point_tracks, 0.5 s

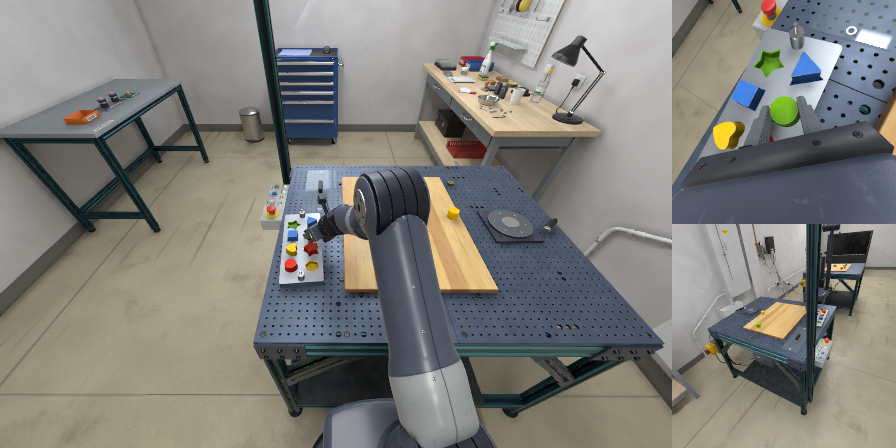R -86 30 913, -48 19 86, 73 -46 51, 38. Base. Head 0 43. Camera 691, 0 -73 -68
0: (325.6, 225.4, 0.810)
1: (304.0, 235.6, 0.899)
2: (316.7, 227.8, 0.928)
base: (0.000, 0.000, 0.000)
head: (0.001, 0.750)

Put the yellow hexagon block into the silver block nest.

0: (325.7, 223.3, 0.804)
1: (303.0, 234.5, 0.891)
2: (317.6, 225.5, 0.924)
